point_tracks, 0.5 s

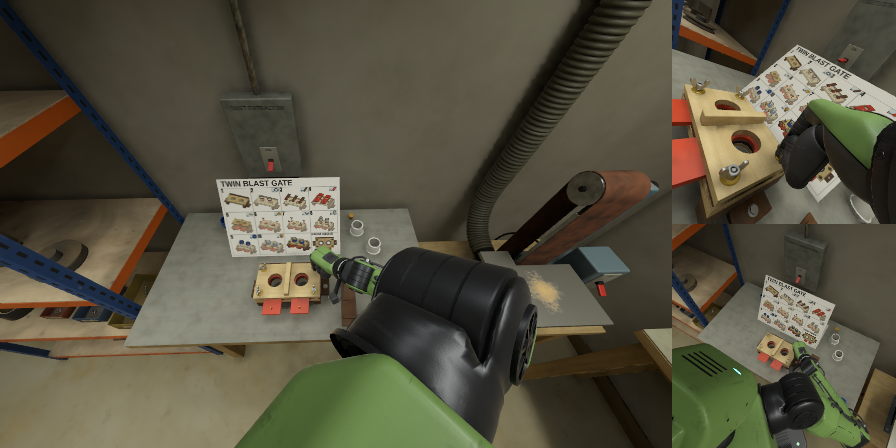R -68 147 758, -29 43 85, -63 -76 17, 0, tips 21 44 80, 18 46 124, 6 43 75, -10 40 66. Base. Head -49 52. Camera 778, 0 -62 -78
0: (323.3, 255.9, 0.656)
1: (316.4, 269.5, 0.756)
2: (312.7, 264.8, 0.760)
3: (0.021, 0.044, 0.080)
4: (0.018, 0.046, 0.124)
5: (0.006, 0.043, 0.075)
6: (-0.010, 0.040, 0.066)
base: (0.000, 0.000, 0.000)
head: (-0.849, 0.900)

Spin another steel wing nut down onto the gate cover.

0: (318.5, 252.6, 0.662)
1: (312.2, 265.8, 0.764)
2: (308.7, 261.1, 0.767)
3: (0.022, 0.045, 0.081)
4: (0.017, 0.049, 0.125)
